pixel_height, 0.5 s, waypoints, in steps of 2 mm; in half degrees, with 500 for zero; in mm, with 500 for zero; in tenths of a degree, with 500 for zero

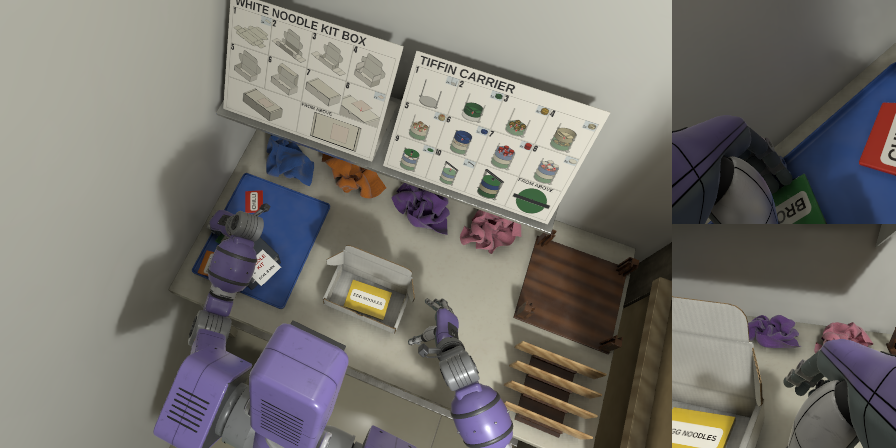R 212 1372 308, -45 86 23, 46 0 89, 96, tips 15 -10 124, 21 103 125, 4 104 125, -12 104 122. L -324 1510 618, -1 100 0, 85 1 -52, 45, tips 15 -15 125, 21 -75 125, 4 -76 125, -12 -75 122. Base. Camera 2332, 0 92 39, 100 1 0

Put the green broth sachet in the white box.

R421321480t500501500i500500500m500500500r500500500 L230229411500500500478t500496500i500505500m500504500r500510500 B500500500
